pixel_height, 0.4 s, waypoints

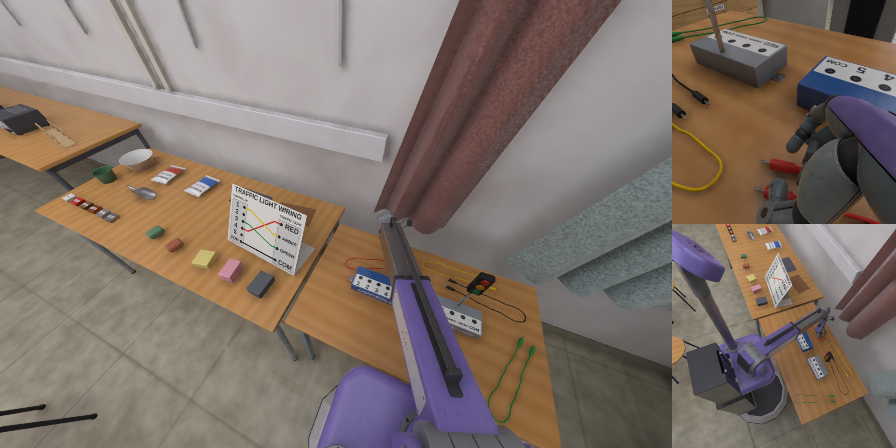R 337 890 554, 60 80 -1, -14 9 -99, 13, tips 17 26 104, 17 70 105, 6 36 86, -9 32 78, -18 32 70. Base. Head 23 49. Camera 926, 0 75 66, 100 0 0

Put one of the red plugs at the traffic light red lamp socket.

R407259031493500500498t500501500i500496499m500500500r500500499l500500501 B500500500 E500500
